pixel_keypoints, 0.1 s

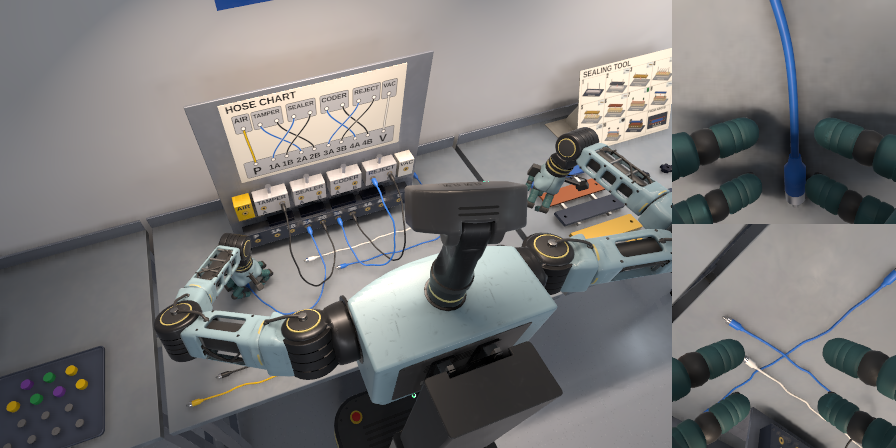R 534 -63 1141, -11 56 82, -36 75 -55, 40, tips 19 -28 112, 19 28 113, -19 28 112, -19 -28 113. L -253 194 1257, 5 61 79, -77 53 -36, 27, tips 19 23 109, 19 -21 108, -19 -20 108, -19 20 108. Base. Camera 1115, -4 -60 -80

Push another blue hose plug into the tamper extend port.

R715422500692452502690479498t500500500i500500500m500500500r500500499 L414558508417595510428585506t500494497i500507497m500507497r500494497 B500500500
